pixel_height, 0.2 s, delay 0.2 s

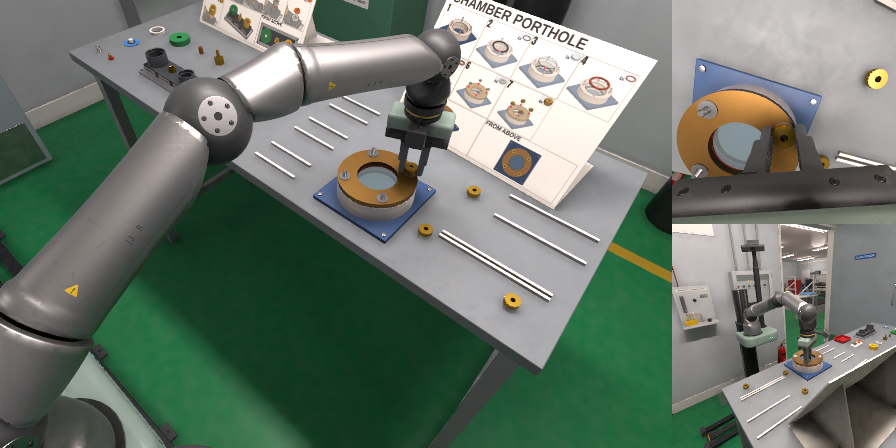R 157 545 614, 0 100 0, 95 0 -32, 24. Base. Camera 621, 2 76 65, 100 -2 0

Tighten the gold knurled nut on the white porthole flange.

R410166074500474500515 B500500500
